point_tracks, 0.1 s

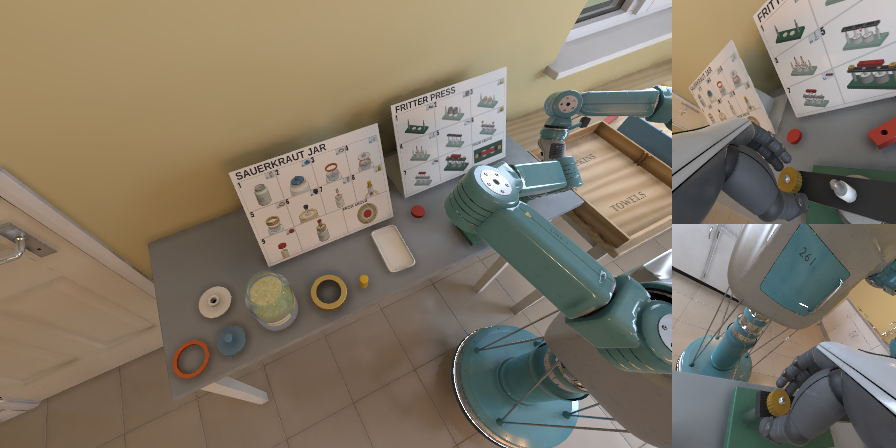R 590 -114 915, 3 54 84, -13 84 -53, 40, tips 15 19 124, 21 74 126, 4 74 126. L 404 -44 878, 4 54 84, 92 31 -24, 41, tips 16 -18 124, 21 -75 125, 4 -75 125. Base. Camera 846, -4 -54 -84
0: (560.9, 154.2, 0.814)
1: (535.2, 176.0, 0.931)
2: (539.5, 192.0, 0.899)
3: (0.015, 0.019, 0.124)
4: (0.021, 0.074, 0.126)
5: (0.004, 0.074, 0.126)
10: (496.4, 179.2, 0.777)
11: (491.0, 210.5, 0.871)
12: (468.3, 204.1, 0.885)
13: (0.016, -0.018, 0.124)
14: (0.021, -0.075, 0.125)
15: (0.004, -0.075, 0.125)
base: (0.000, 0.000, 0.000)

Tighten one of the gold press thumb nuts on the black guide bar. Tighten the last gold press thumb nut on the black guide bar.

0: (560.0, 154.5, 0.815)
1: (533.4, 179.0, 0.927)
2: (540.0, 189.0, 0.906)
3: (0.015, 0.030, 0.124)
4: (0.021, 0.061, 0.126)
5: (0.004, 0.061, 0.126)
10: (497.0, 179.0, 0.777)
11: (487.5, 207.9, 0.876)
12: (472.6, 207.0, 0.879)
13: (0.015, -0.029, 0.124)
14: (0.021, -0.064, 0.125)
15: (0.004, -0.063, 0.125)
